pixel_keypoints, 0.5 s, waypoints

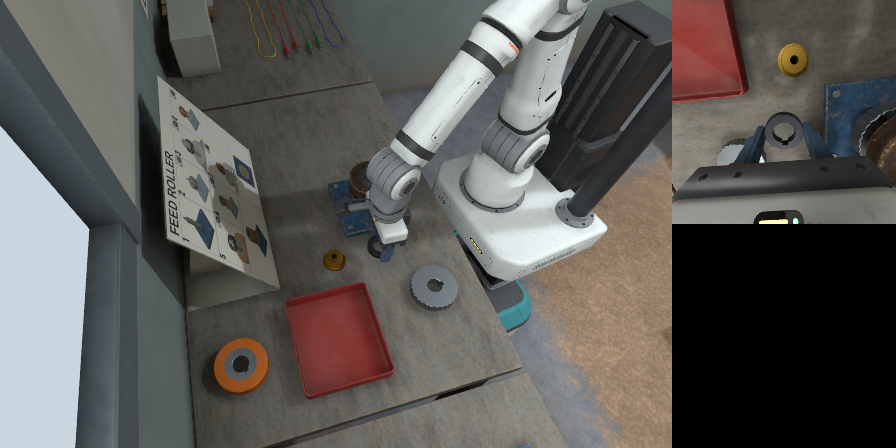R 93 43 865, -1 56 83, -26 -80 54, 53. Base. Camera 806, 1 -57 -82

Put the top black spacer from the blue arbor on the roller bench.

R550512547549575546540540537
